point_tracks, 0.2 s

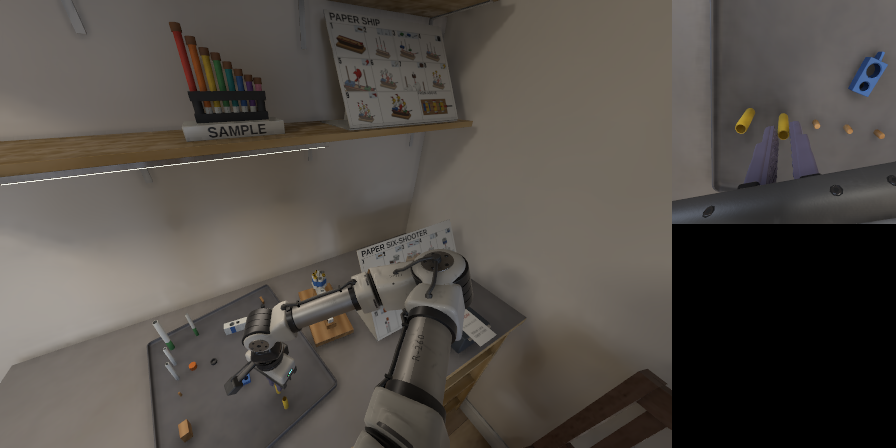R -151 405 573, 0 85 52, -88 -25 41, 14. Base. Head 0 31. Camera 697, 0 -85 -52
0: (268.5, 355.9, 0.510)
1: (281.1, 385.0, 0.566)
2: (270.7, 377.8, 0.580)
base: (0.000, 0.000, 0.000)
head: (-0.002, 0.548)

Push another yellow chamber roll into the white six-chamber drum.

0: (268.5, 355.8, 0.510)
1: (280.7, 384.6, 0.567)
2: (271.2, 378.0, 0.580)
head: (0.001, 0.546)
